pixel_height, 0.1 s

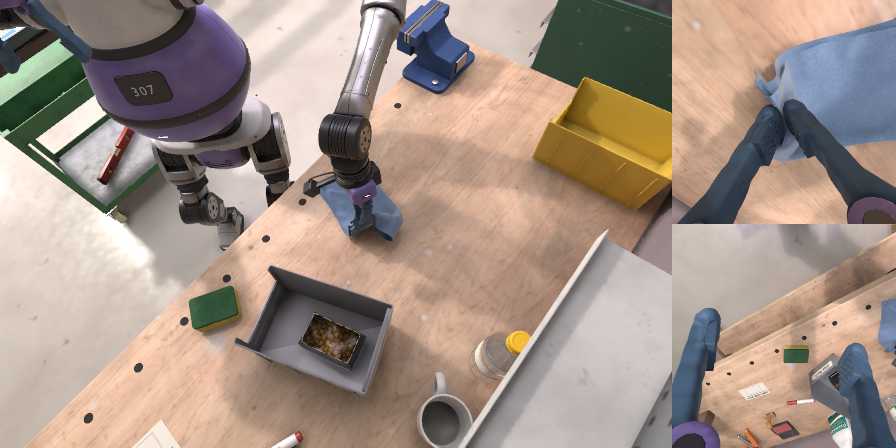R -476 363 492, 0 100 0, 100 0 6, 100. L -24 712 380, 9 98 -18, -42 20 89, 2. Camera 783, -10 89 45, 99 11 0

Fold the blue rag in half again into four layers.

R046056421 L360209079495498498503
